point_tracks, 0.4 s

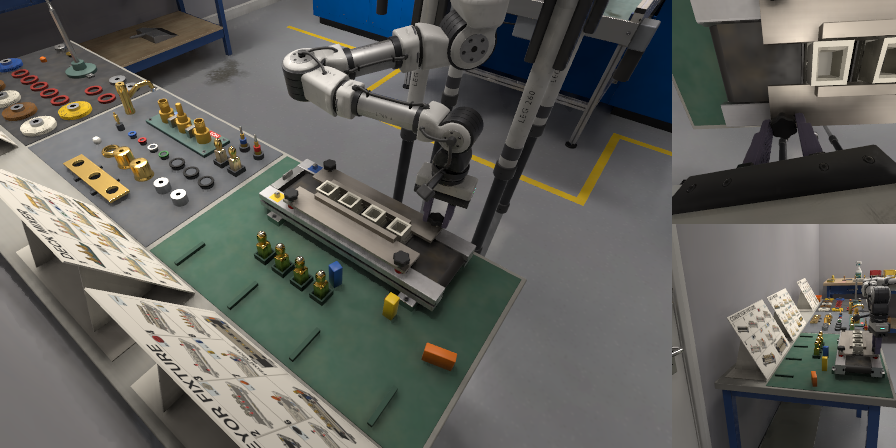R 218 -12 858, 0 69 73, -88 -35 32, 32. Base. Camera 715, 0 -69 -73
0: (446.8, 174.7, 0.771)
1: (447.1, 221.6, 0.850)
2: (423.9, 213.4, 0.867)
base: (0.000, 0.000, 0.000)

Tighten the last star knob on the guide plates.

0: (446.4, 174.9, 0.769)
1: (443.3, 222.6, 0.846)
2: (426.9, 212.8, 0.867)
